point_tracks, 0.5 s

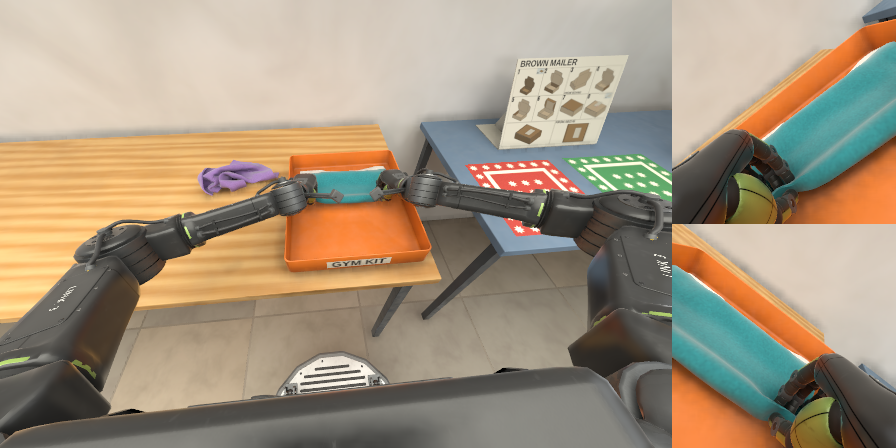R 143 -88 706, -11 40 91, -16 -91 38, 4, tips 19 41 121, 21 60 125, 4 62 124, -13 59 122, -27 59 109. L -72 -77 697, 6 38 92, -2 92 -38, 6, tips 18 -41 121, 21 -62 125, 4 -63 125, -12 -60 122, -28 -61 109. Base. Head -5 52. Camera 526, 0 -62 -79
0: (393.5, 171.9, 0.597)
1: (381.4, 198.3, 0.702)
2: (379.5, 191.7, 0.711)
3: (0.019, 0.041, 0.121)
4: (0.021, 0.060, 0.125)
5: (0.004, 0.062, 0.124)
6: (-0.013, 0.059, 0.122)
7: (-0.027, 0.059, 0.109)
10: (304.8, 176.1, 0.587)
11: (311.7, 202.1, 0.692)
12: (312.2, 194.6, 0.702)
13: (0.018, -0.041, 0.121)
14: (0.021, -0.062, 0.125)
15: (0.004, -0.063, 0.125)
16: (-0.012, -0.060, 0.122)
17: (-0.028, -0.061, 0.109)
base: (0.000, 0.000, 0.000)
head: (-0.089, 0.906)

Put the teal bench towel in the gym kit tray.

0: (395.6, 170.6, 0.583)
1: (383.3, 198.6, 0.686)
2: (381.7, 193.1, 0.694)
3: (0.017, 0.052, 0.117)
4: (0.020, 0.051, 0.122)
5: (0.004, 0.057, 0.123)
6: (-0.013, 0.057, 0.122)
10: (304.7, 174.8, 0.572)
11: (311.6, 202.1, 0.676)
12: (312.0, 196.4, 0.685)
13: (0.017, -0.051, 0.118)
14: (0.021, -0.053, 0.122)
15: (0.004, -0.059, 0.123)
16: (-0.012, -0.059, 0.122)
17: (-0.028, -0.060, 0.109)
